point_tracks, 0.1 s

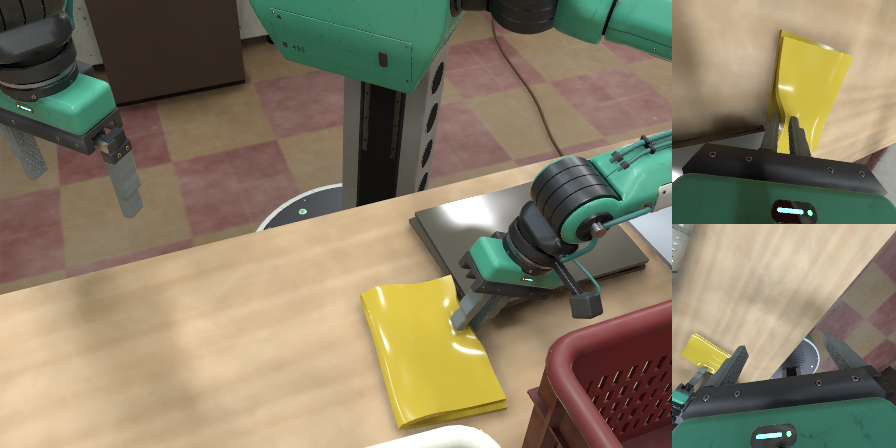R -249 -40 621, -1 68 73, -90 -32 29, 110. L 165 119 795, -42 70 58, -88 -14 -46, 14. Camera 697, 0 -69 -73
0: (39.1, 77.9, 0.533)
1: (134.0, 203.1, 0.602)
2: (29.6, 162.9, 0.640)
10: (524.2, 254.4, 0.725)
11: (456.6, 317.5, 0.787)
12: (478.1, 319.4, 0.803)

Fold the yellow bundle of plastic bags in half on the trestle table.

0: (38.9, 77.7, 0.533)
1: (133.8, 203.1, 0.602)
2: (29.5, 162.9, 0.640)
10: (525.7, 253.4, 0.723)
11: (455.4, 316.5, 0.784)
12: (481.8, 318.8, 0.803)
